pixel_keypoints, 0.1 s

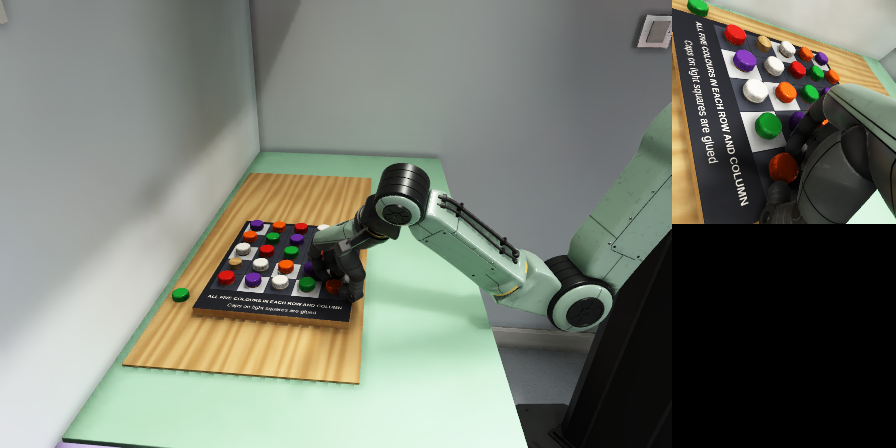R 0 118 824, -1 87 49, -61 -39 69, 19, tips 22 29 129, 23 83 130, 8 52 85, -14 49 76. Base. Camera 527, 1 -88 -48

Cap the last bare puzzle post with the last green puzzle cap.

R499506495505598498493585494t500500500i500500500m500500503r501499503 B500500500
